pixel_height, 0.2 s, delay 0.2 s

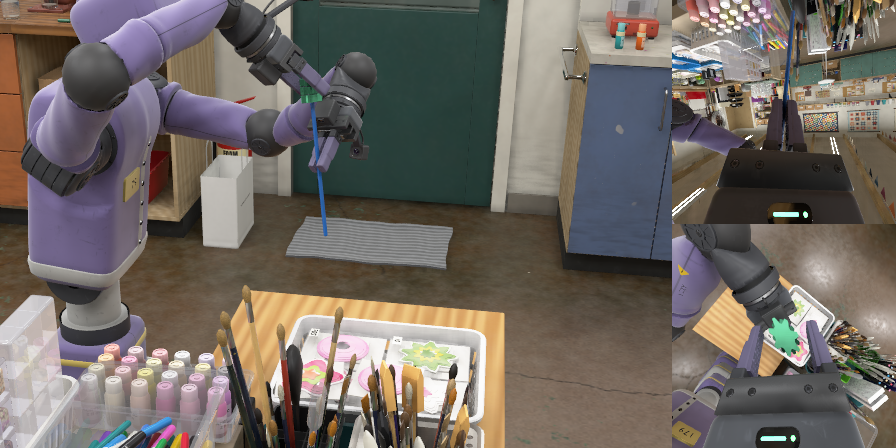R -31 360 1365, 69 69 22, 52 -25 -82, 48. L -16 469 1341, -30 58 -75, 84 -22 -50, 4. Camera 871, 1 39 92, 100 -2 0

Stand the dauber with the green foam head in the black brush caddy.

R310086511500500500495 L319162402500500500502
